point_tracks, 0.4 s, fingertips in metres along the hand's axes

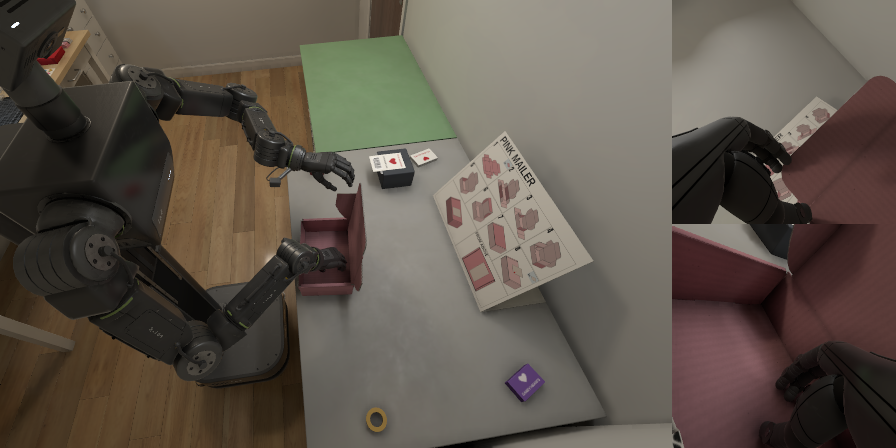R -20 127 943, 3 56 83, 85 -45 27, 31, tips 13 18 104, 18 64 105, 4 60 105, -11 61 102, -23 63 92. L 13 -101 806, 61 54 58, -77 21 61, 40, tips 13 -13 105, 18 -66 106, 4 -66 106, -10 -67 102, -24 -68 92. Base. Camera 867, -3 -56 -83
0: (326.2, 245.0, 0.844)
1: (321.1, 269.0, 0.936)
2: (335.6, 260.9, 0.950)
3 thumb: (0.013, 0.018, 0.104)
4 index: (0.018, 0.064, 0.105)
5 middle: (0.004, 0.060, 0.105)
6 ring: (-0.011, 0.061, 0.102)
7 little: (-0.023, 0.063, 0.092)
10: (309.7, 152.9, 0.737)
11: (331.4, 187.3, 0.824)
12: (349.4, 180.6, 0.788)
13 thumb: (0.013, -0.013, 0.105)
14 index: (0.018, -0.066, 0.106)
15 middle: (0.004, -0.066, 0.106)
16 ring: (-0.010, -0.067, 0.102)
17 little: (-0.024, -0.068, 0.092)
base: (0.000, 0.000, 0.000)

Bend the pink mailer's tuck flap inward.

0: (326.0, 247.1, 0.851)
1: (319.2, 271.6, 0.941)
2: (336.5, 262.0, 0.958)
3 thumb: (0.013, 0.010, 0.105)
4 index: (0.018, 0.065, 0.106)
5 middle: (0.003, 0.061, 0.105)
6 ring: (-0.011, 0.062, 0.102)
10: (325.4, 161.9, 0.744)
11: (343.1, 195.1, 0.836)
12: (363.7, 188.2, 0.799)
14 index: (0.018, -0.069, 0.105)
15 middle: (0.004, -0.068, 0.105)
16 ring: (-0.010, -0.068, 0.102)
17 little: (-0.023, -0.070, 0.092)
base: (0.000, 0.000, -0.001)
